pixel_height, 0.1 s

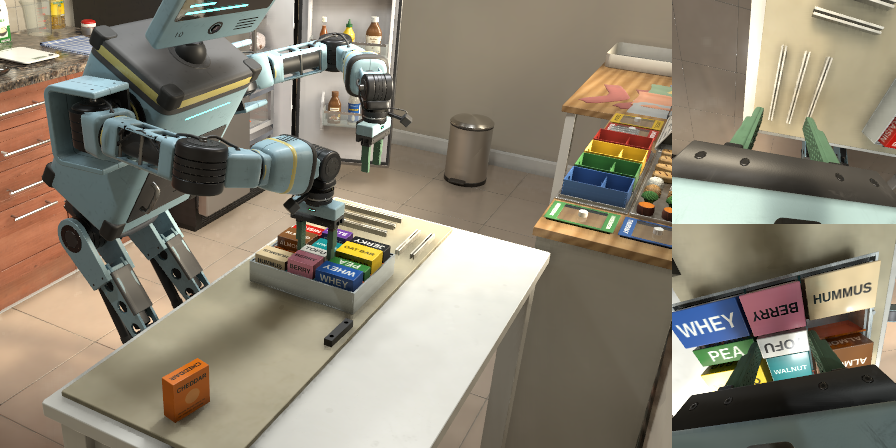R -7 779 1497, 0 100 0, -89 0 46, 64. L 128 708 1864, 0 100 0, -48 0 -88, 56. Base. Camera 876, 2 43 90, 100 -5 0

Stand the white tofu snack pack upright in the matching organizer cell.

R315248097500500500515 L370163168
